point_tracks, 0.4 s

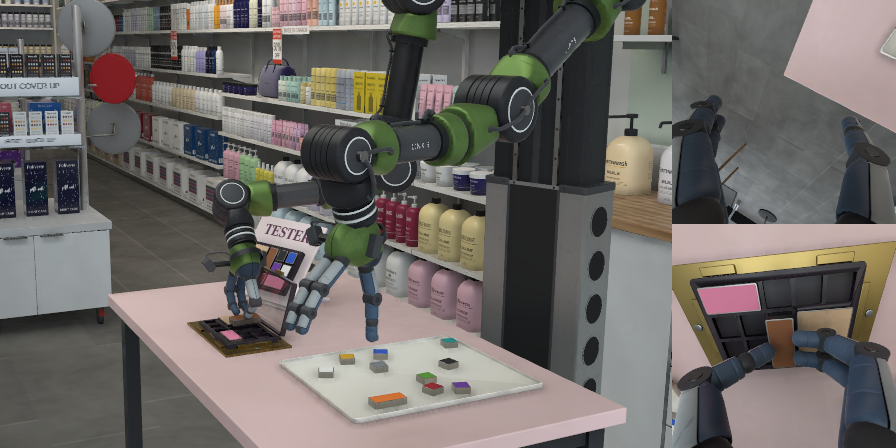R -184 187 1870, -1 98 19, -46 -18 87, 17, tips 0 -17 129, 12 16 131, -12 17 130. L 1 138 1250, -22 97 -3, 68 17 72, 126, tips 0 75 145, 12 -74 147, -12 -74 147. Base. Camera 1439, 1 -98 -19
0: (243.1, 257.9, 1.847)
1: (247.0, 318.4, 1.854)
2: (240.3, 313.6, 1.886)
3: (0.000, -0.017, 0.129)
4: (0.012, 0.016, 0.131)
5: (-0.012, 0.017, 0.130)
10: (355.3, 238.7, 1.254)
11: (370.9, 330.4, 1.303)
12: (297.5, 320.2, 1.198)
13: (0.000, 0.075, 0.145)
14: (0.012, -0.074, 0.147)
15: (-0.012, -0.074, 0.147)
base: (0.000, 0.000, 0.000)

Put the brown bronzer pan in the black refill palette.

0: (243.1, 260.4, 1.847)
1: (245.7, 319.8, 1.861)
2: (241.6, 316.9, 1.880)
3: (0.000, -0.012, 0.127)
4: (0.012, 0.013, 0.130)
5: (-0.012, 0.012, 0.128)
10: (355.3, 238.7, 1.254)
11: (370.8, 330.4, 1.303)
12: (297.4, 320.2, 1.198)
